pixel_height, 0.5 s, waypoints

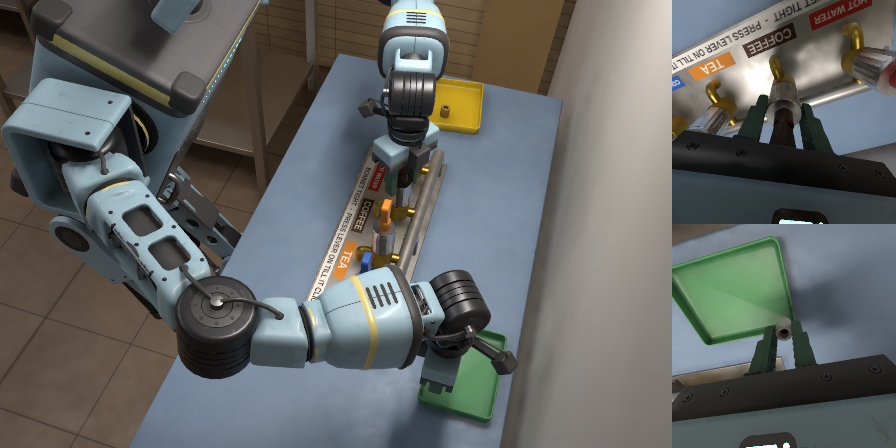R 161 957 478, 0 100 0, -32 0 -95, 19. L 123 909 844, 0 100 0, 79 0 61, 39. Base. Camera 1033, 0 77 63, 100 0 0

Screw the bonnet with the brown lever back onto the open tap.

R437378075500500500490 L401181125500494500515 B500500500
